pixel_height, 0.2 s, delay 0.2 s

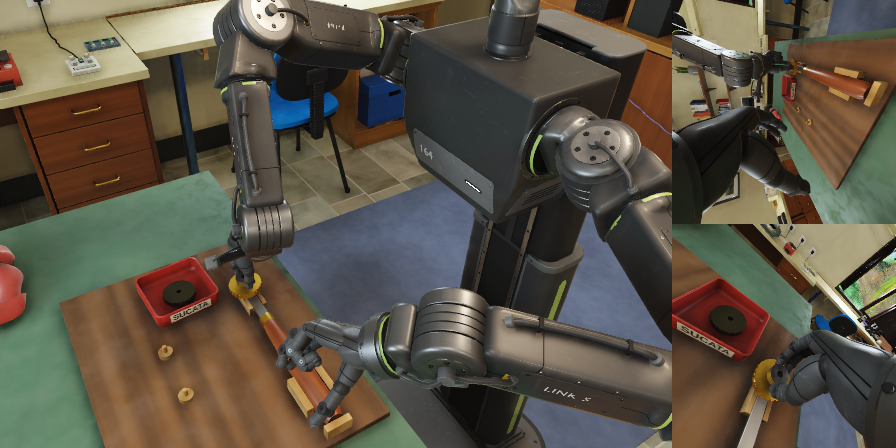R -142 664 690, 0 100 0, -42 0 91, 20, tips 12 23 104, 20 56 105, 5 55 105, -8 35 47, -18 35 43. L -30 541 385, -62 73 -29, 43 0 -90, 70, tips 13 2 105, 20 -80 105, 5 -80 105, -8 -34 56, -18 -33 50. Base. Camera 723, 1 62 78, 100 -1 0

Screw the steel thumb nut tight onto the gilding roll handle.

R245275060500496500499t500500500i500500500m500500500r500500499l500500500 L301387182t500499500i500500500m500500500r500500500l500500500 B500500500
